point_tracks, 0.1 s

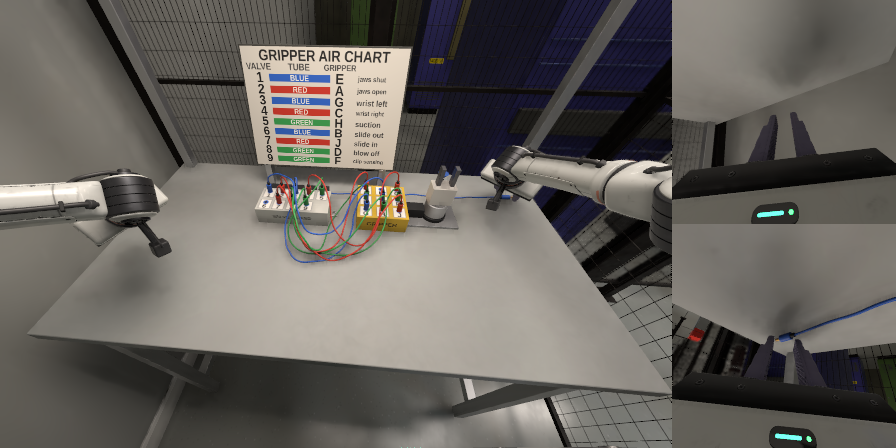R 527 -94 734, 55 14 82, -64 -56 53, 37. L -480 -1 536, -69 14 71, -49 64 -60, 25. Camera 1358, 0 -68 -73
0: (508.9, 181.1, 0.636)
1: (516.9, 196.8, 0.719)
2: (498.0, 187.8, 0.749)
10: (123.6, 213.5, 0.451)
11: (109.7, 229.1, 0.523)
12: (130.1, 216.4, 0.550)

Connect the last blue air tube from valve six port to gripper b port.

0: (507.0, 183.8, 0.642)
1: (515.2, 199.1, 0.726)
2: (496.6, 190.0, 0.756)
10: (123.6, 213.5, 0.451)
11: (109.6, 229.1, 0.523)
12: (130.0, 216.4, 0.550)
